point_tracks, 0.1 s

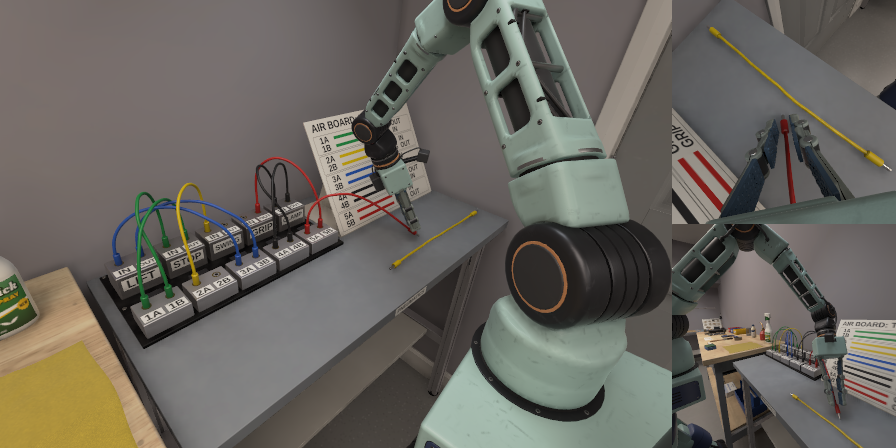R 194 -9 929, 42 74 53, 15 52 -84, 20. Base. Camera 518, 4 -85 -52
0: (395.2, 182.2, 0.866)
1: (408.2, 215.6, 0.946)
2: (413.3, 223.6, 0.912)
base: (0.000, 0.000, 0.000)

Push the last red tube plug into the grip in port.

0: (394.8, 186.1, 0.872)
1: (407.7, 218.8, 0.952)
2: (412.7, 226.9, 0.919)
